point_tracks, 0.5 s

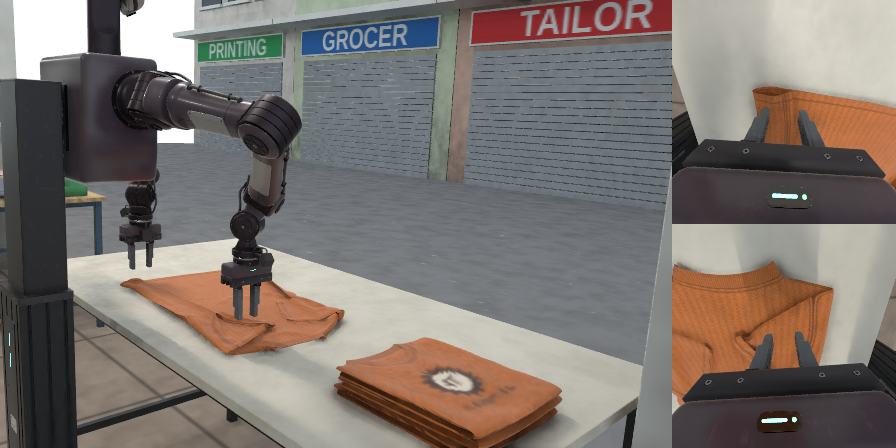R -208 205 1399, -4 98 18, -74 9 -67, 31. L -582 119 1802, -5 98 17, 73 -8 68, 41. Base. Camera 524, 5 -98 -18
0: (246.1, 261.1, 1.378)
1: (254.2, 309.5, 1.416)
2: (235.8, 313.6, 1.381)
10: (139.5, 223.5, 1.781)
11: (149.4, 261.8, 1.823)
12: (129.9, 264.4, 1.781)
base: (0.000, 0.000, 0.000)

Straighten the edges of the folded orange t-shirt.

0: (261.8, 255.3, 1.432)
1: (270.8, 301.7, 1.474)
2: (250.0, 306.1, 1.433)
10: (140.7, 225.1, 1.781)
11: (150.6, 263.4, 1.822)
12: (131.2, 266.1, 1.781)
